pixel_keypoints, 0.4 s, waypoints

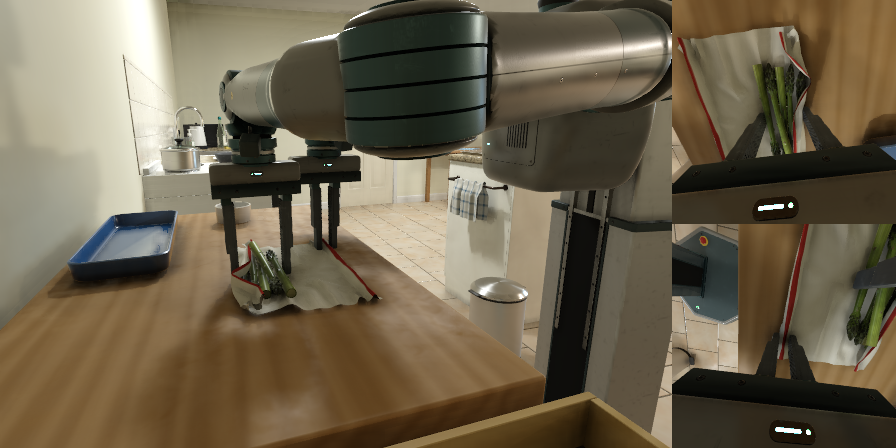R -20 35 775, 1 97 24, -96 8 -28, 18. L -118 70 629, 2 97 24, -95 9 -29, 68. Base. Camera 235, -2 -97 -24

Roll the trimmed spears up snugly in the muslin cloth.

R492435503505524505481528501 L420453500397570501450559499 B500500500
